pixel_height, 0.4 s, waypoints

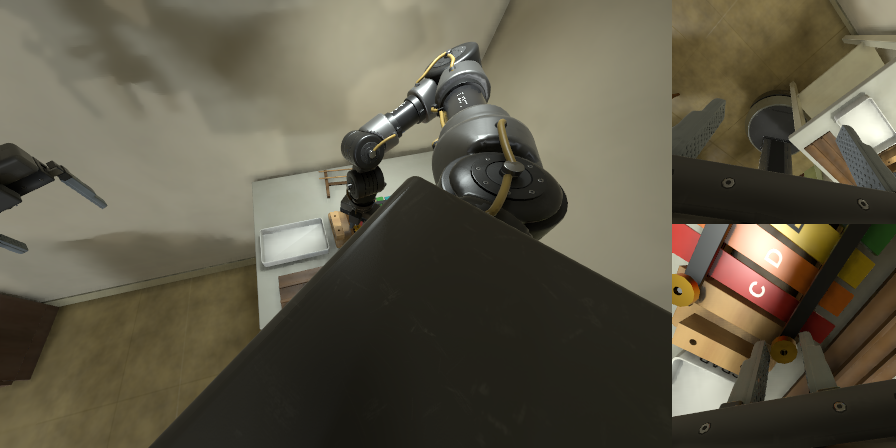R 71 612 382, 0 100 0, 87 0 -50, 31. L -473 320 209, 0 100 0, 66 0 75, 110. Base. Head -49 57. Camera 693, 0 84 54, 100 0 0

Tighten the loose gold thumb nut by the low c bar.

R357226082500396500500 L058221374 B500500500 E501500
